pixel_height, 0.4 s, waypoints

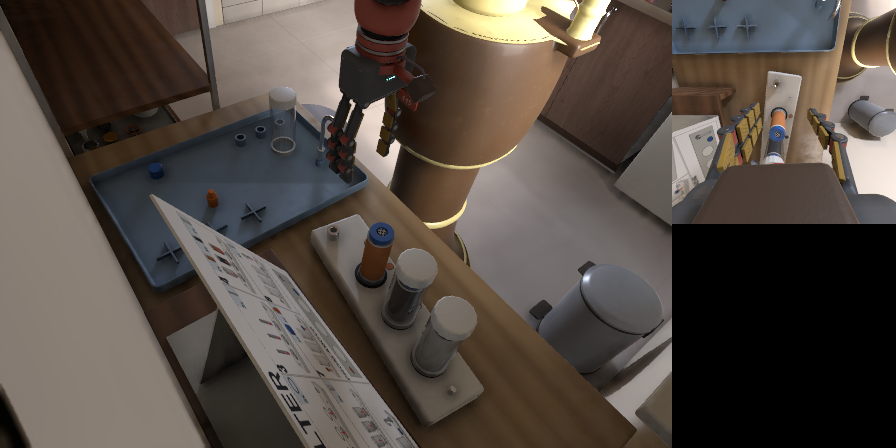R 81 466 528, 1 100 -1, 77 0 63, 76. Base. Camera 720, 6 77 64, 100 -8 0

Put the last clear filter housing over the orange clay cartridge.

R325119231500426501500 B500500500
